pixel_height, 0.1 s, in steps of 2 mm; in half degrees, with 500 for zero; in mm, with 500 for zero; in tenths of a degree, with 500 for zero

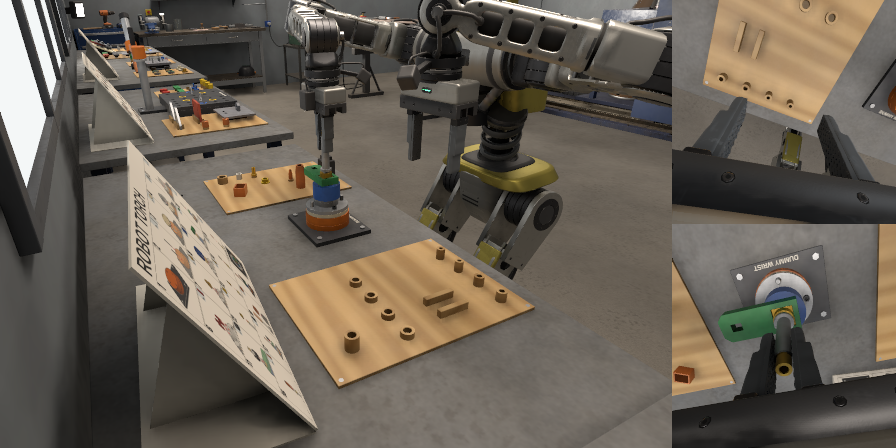R -29 270 926, 0 100 0, 44 0 -90, 15. L 146 226 689, 0 100 0, -60 0 80, 70. Base. Camera 1236, -1 44 90, 100 2 0

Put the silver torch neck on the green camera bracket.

R324146481500500500485 L432157505 B500500500
